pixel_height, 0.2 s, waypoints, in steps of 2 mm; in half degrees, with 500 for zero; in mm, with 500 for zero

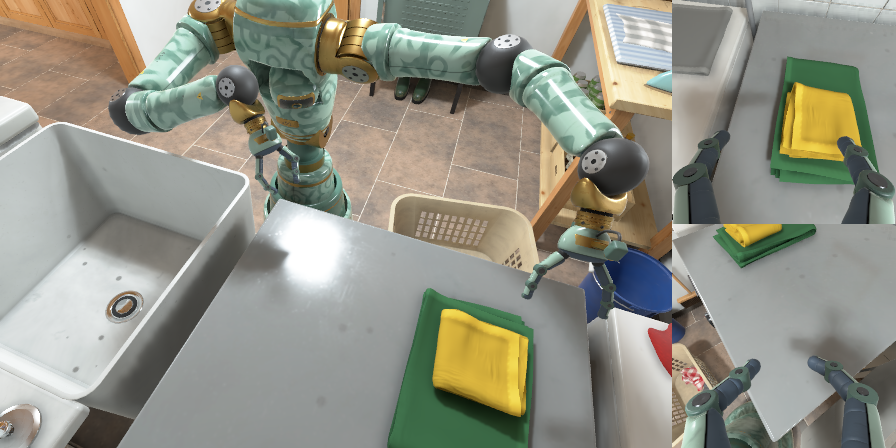R -80 439 443, 43 71 -56, -79 0 -61, 34, tips 0 -23 96, 0 22 97. L 298 409 208, -20 74 -65, -96 0 29, 79, tips 0 45 96, 0 -44 97. Camera 1405, 1 78 63, 100 -2 0

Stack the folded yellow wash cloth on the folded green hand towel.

done
